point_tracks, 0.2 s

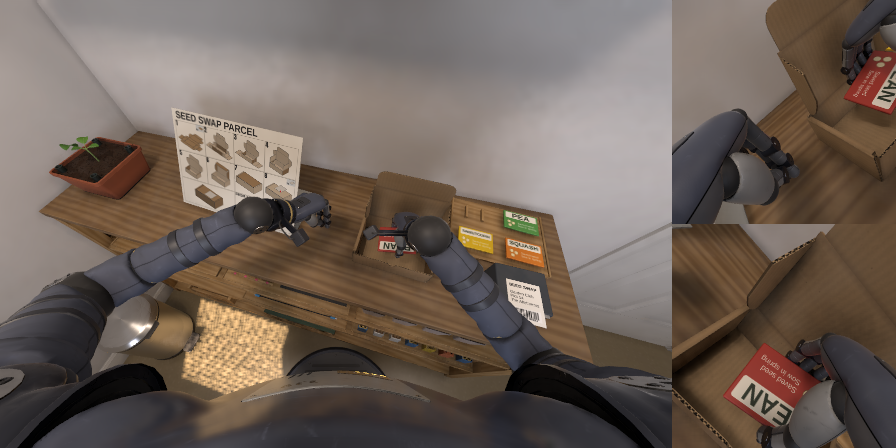R 167 48 648, 4 58 82, 8 -82 57, 56, tips 16 9 125, 21 87 125, 4 74 125, -13 76 122, -28 83 109. L -29 0 642, 29 46 84, -60 77 -22, 0, tips 12 -50 121, 21 -47 124, 5 -53 125, -13 -50 121, -28 -53 109. Base. Head 0 56. Camera 1469, 0 -56 -83
0: (405.4, 213.8, 0.550)
1: (397.5, 253.0, 0.626)
2: (395.4, 229.0, 0.670)
3: (0.016, 0.009, 0.125)
4: (0.021, 0.087, 0.125)
5: (0.004, 0.074, 0.125)
6: (-0.013, 0.076, 0.122)
7: (-0.028, 0.083, 0.109)
10: (306.9, 198.6, 0.542)
11: (322.0, 225.9, 0.640)
12: (326.5, 220.2, 0.644)
13: (0.012, -0.050, 0.121)
14: (0.021, -0.047, 0.124)
15: (0.005, -0.053, 0.125)
16: (-0.013, -0.050, 0.121)
17: (-0.028, -0.053, 0.109)
base: (0.000, 0.000, 0.000)
head: (0.001, 0.976)

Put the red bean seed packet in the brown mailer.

0: (403.7, 215.3, 0.565)
1: (394.8, 250.7, 0.646)
2: (396.0, 232.1, 0.680)
3: (0.017, 0.022, 0.124)
4: (0.021, 0.082, 0.126)
5: (0.004, 0.071, 0.124)
13: (0.021, -0.079, 0.102)
14: (0.019, -0.028, 0.114)
15: (0.005, -0.041, 0.119)
16: (-0.013, -0.051, 0.122)
17: (-0.028, -0.054, 0.109)
